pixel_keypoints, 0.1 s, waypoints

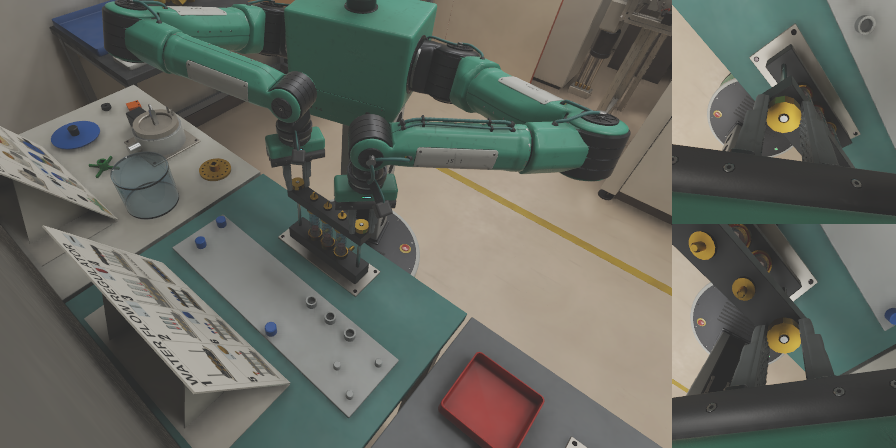R -83 -91 935, -2 66 75, -95 22 -23, 27. L 51 5 861, -2 66 75, -100 3 -6, 27. Camera 826, 2 -66 -75

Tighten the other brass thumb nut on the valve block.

R458369500465436495456436506 L529436500520500503529503497
